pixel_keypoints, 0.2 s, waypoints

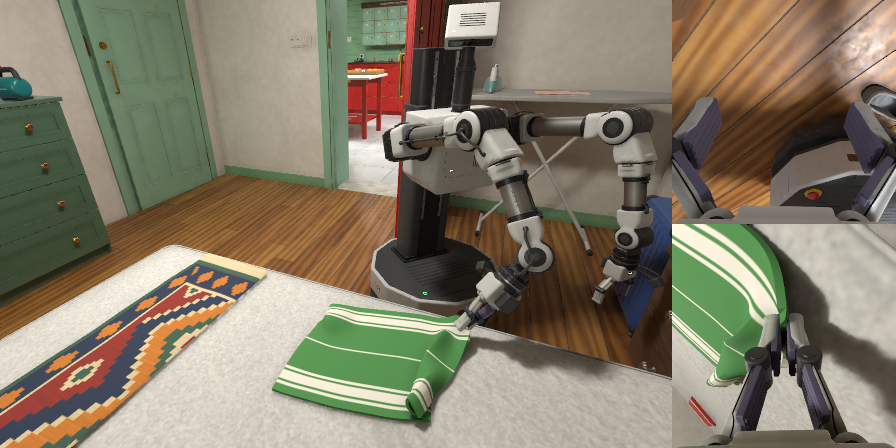R 295 233 797, -58 76 31, 81 49 32, 4. L 856 231 1083, 3 89 45, -94 17 -28, 96. Camera 1122, -3 -89 -45

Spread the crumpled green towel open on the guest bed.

R663595499623647500628652498 L783560500757615500783602500
